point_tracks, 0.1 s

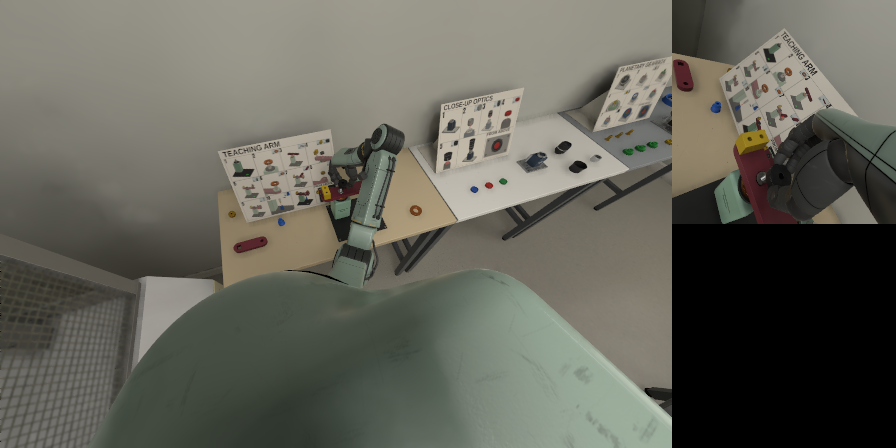R 26 -155 822, 0 50 87, -81 -50 29, 27, tips 20 32 148, 31 78 150, 8 79 150, -13 52 67. Base. Head -34 60. Camera 830, 0 -50 -87
0: (343.0, 156.1, 0.718)
1: (347.4, 183.7, 0.816)
2: (336.9, 177.9, 0.829)
3: (0.020, 0.032, 0.148)
4: (0.031, 0.078, 0.150)
5: (0.008, 0.079, 0.150)
6: (-0.013, 0.052, 0.067)
base: (0.000, 0.000, 0.000)
head: (-0.595, 1.049)

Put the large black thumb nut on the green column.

0: (340.9, 158.8, 0.714)
1: (343.9, 185.3, 0.813)
2: (336.6, 181.3, 0.823)
3: (0.022, 0.045, 0.145)
4: (0.029, 0.070, 0.148)
5: (0.008, 0.073, 0.148)
head: (-0.592, 1.049)
